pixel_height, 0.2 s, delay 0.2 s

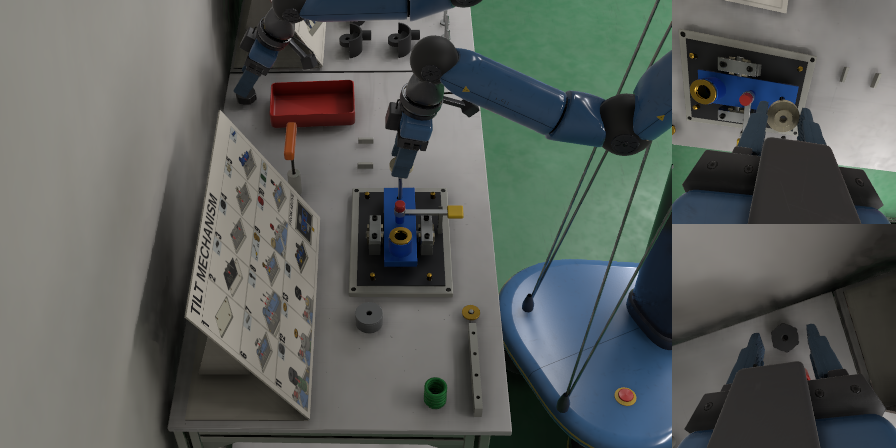R -231 1231 1532, -49 87 9, 18 0 98, 56. L 67 1155 1203, -22 98 1, 4 0 100, 40. Base. Camera 1286, -3 74 68, 100 4 0

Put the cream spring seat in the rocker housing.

L400165120500500500491 B500500500
